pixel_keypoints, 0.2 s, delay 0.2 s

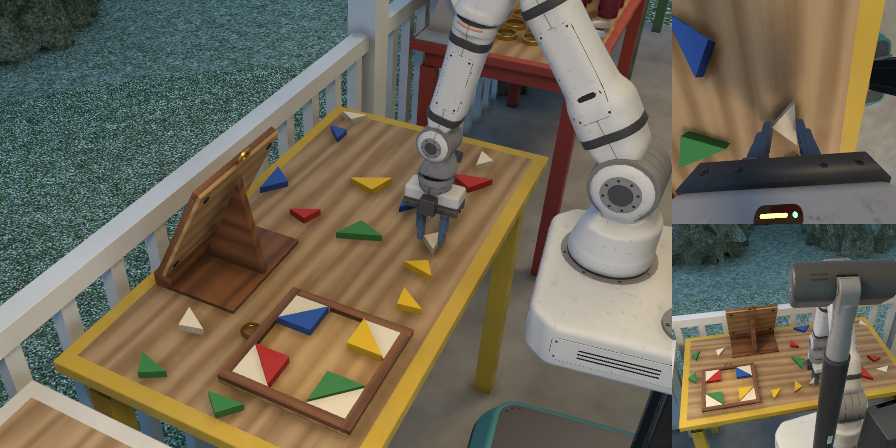R 194 23 1527, 1 80 60, 89 26 -37, 33. Base. Camera 960, -1 -80 -60

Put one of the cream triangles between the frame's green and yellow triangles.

R597420477582491477604500478 B500500500
